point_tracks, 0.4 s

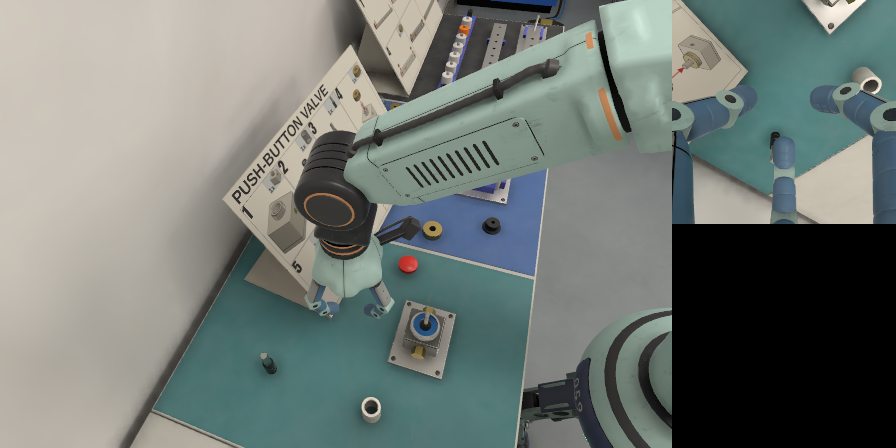R 23 107 624, 8 59 80, -9 81 -58, 43, tips 0 -30 147, 26 15 146, -25 15 146. Base. Camera 723, -8 -60 -80
0: (345.7, 252.2, 0.527)
1: (352.3, 277.5, 0.642)
2: (349.2, 317.2, 0.605)
3: (0.000, -0.030, 0.147)
4: (0.026, 0.015, 0.146)
5: (-0.025, 0.015, 0.146)
base: (0.000, 0.000, 0.000)

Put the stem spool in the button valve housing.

0: (271.5, 281.7, 0.516)
1: (291.3, 302.5, 0.630)
2: (284.2, 344.8, 0.593)
3: (0.000, -0.031, 0.146)
5: (-0.026, 0.015, 0.146)
